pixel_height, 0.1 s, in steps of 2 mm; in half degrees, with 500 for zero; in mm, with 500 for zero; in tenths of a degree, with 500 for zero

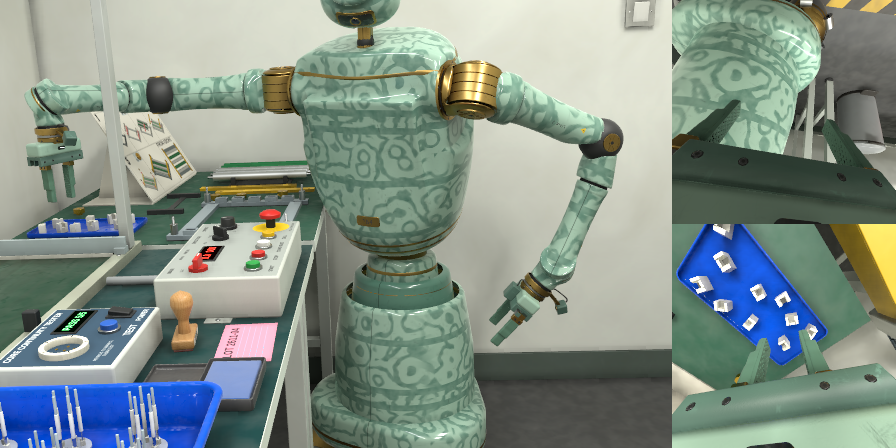R -628 317 1574, 0 100 1, -52 1 -85, 40. L 346 680 1567, -62 78 12, -18 1 -98, 110. Base. Camera 1165, -1 25 97, 100 4 0

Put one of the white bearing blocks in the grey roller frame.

R061204413500500500492 L495328242 B500500500
